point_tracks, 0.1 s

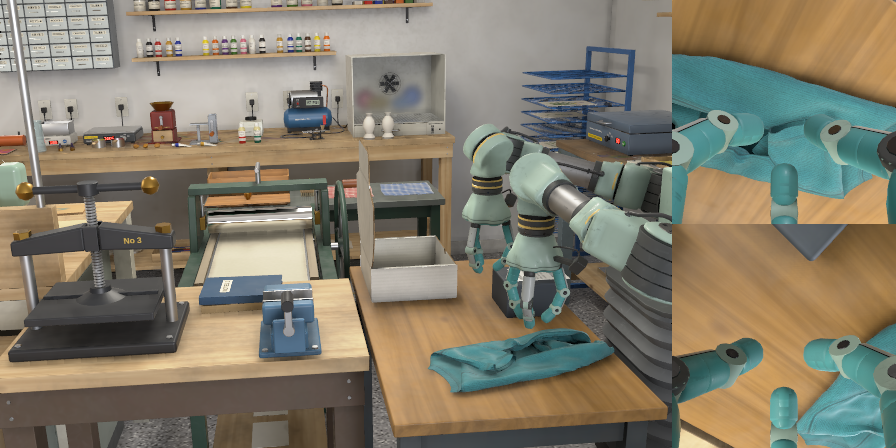R 304 80 1490, 3 96 27, 27 25 -93, 30, tips 0 -23 147, 19 11 146, -20 11 147. L 338 157 1259, 4 96 28, -44 26 -86, 30, tips 0 23 147, 20 -11 146, -20 -11 146. Base. Camera 622, -3 -96 -27
0: (485.7, 205.2, 1.457)
1: (478.7, 258.7, 1.513)
2: (490.0, 266.0, 1.467)
3: (0.000, -0.023, 0.147)
4: (0.019, 0.011, 0.146)
5: (-0.020, 0.011, 0.147)
10: (534.1, 247.8, 1.226)
11: (528.4, 319.5, 1.238)
12: (534.5, 308.8, 1.280)
13: (0.000, 0.023, 0.147)
14: (0.020, -0.011, 0.146)
15: (-0.020, -0.011, 0.146)
base: (0.000, 0.000, 0.000)

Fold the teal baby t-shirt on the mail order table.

0: (479.5, 207.4, 1.451)
1: (473.5, 261.0, 1.507)
2: (483.2, 268.7, 1.459)
4: (0.020, 0.011, 0.146)
5: (-0.020, 0.012, 0.147)
10: (521.7, 252.5, 1.221)
11: (518.3, 324.8, 1.231)
12: (519.8, 313.2, 1.277)
15: (-0.020, -0.012, 0.147)
